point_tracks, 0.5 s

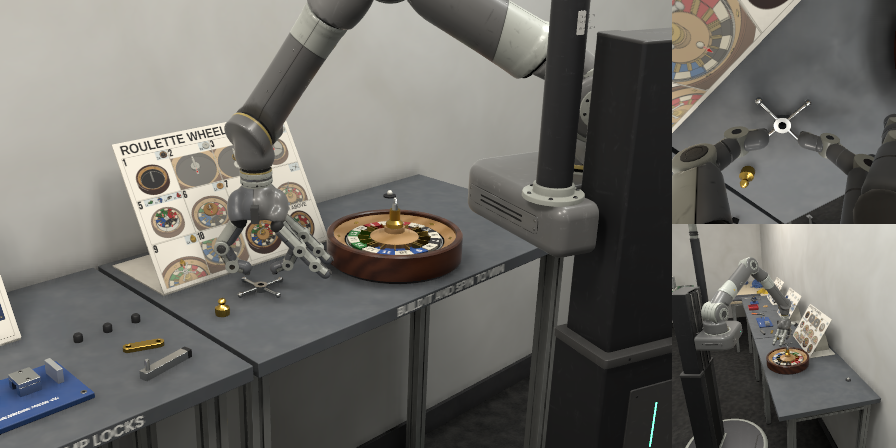R -142 90 1663, 2 94 35, 100 -2 -1, 34, tips 0 -30 158, 30 125 157, 0 27 160, -30 122 159. Base. Camera 701, 0 -94 -35
0: (257.2, 211.2, 1.621)
1: (246.1, 270.8, 1.664)
2: (274.6, 270.3, 1.663)
3: (0.000, -0.030, 0.158)
4: (0.030, 0.125, 0.157)
5: (0.000, 0.027, 0.160)
6: (-0.030, 0.122, 0.159)
base: (0.000, 0.000, 0.000)

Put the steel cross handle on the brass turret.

0: (257.4, 227.7, 1.633)
1: (246.5, 286.9, 1.674)
2: (274.9, 285.6, 1.677)
3: (0.000, -0.031, 0.158)
4: (0.030, 0.124, 0.157)
6: (-0.030, 0.126, 0.156)
